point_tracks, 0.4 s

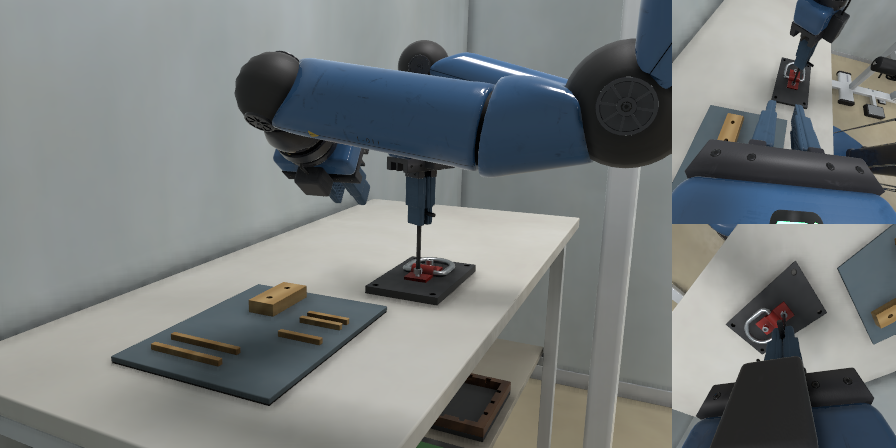R 129 -12 973, 0 97 22, -83 13 -54, 5. L 17 -43 812, 35 39 85, 90 9 -42, 24. Camera 1159, 0 -98 -22
0: (420.9, 136.8, 0.946)
1: (425.1, 214.2, 0.980)
2: (412.6, 216.1, 0.966)
10: (312.5, 142.8, 0.710)
11: (364.2, 190.7, 0.803)
12: (333.0, 188.5, 0.821)

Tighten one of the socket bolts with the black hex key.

0: (420.7, 138.0, 0.947)
1: (423.5, 215.5, 0.979)
2: (413.7, 217.1, 0.968)
